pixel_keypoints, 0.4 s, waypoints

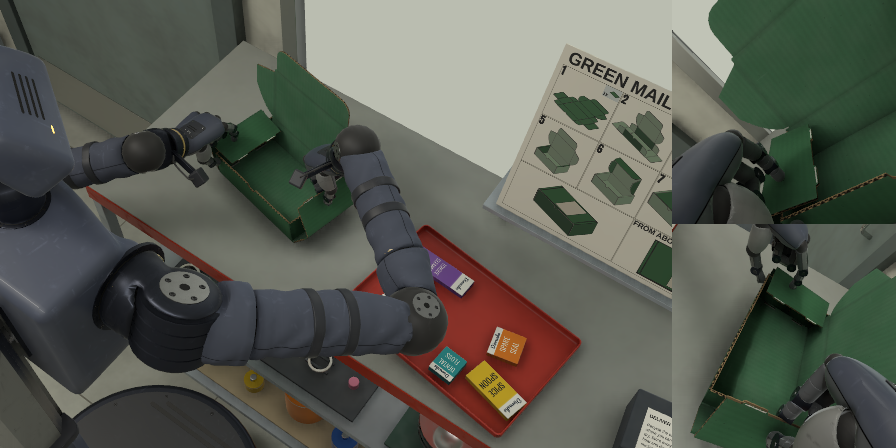R -21 -51 1561, 7 65 76, -53 -62 58, 0, tips 15 37 124, 18 50 125, 6 45 63, -10 42 56, -22 42 51. L -218 -139 1667, 20 31 93, -58 80 -14, 23, tips 15 -25 124, 13 -82 125, 6 -45 63, -11 -42 56, -22 -42 51. Base. Camera 1370, 1 -56 -83

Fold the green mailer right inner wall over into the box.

R466359519479442509475435511t504515494i502485493m500500500r500501499l501499501 L368356507382405506392388506t501494499i503515499m500500500r500499499l500500500 B500500500
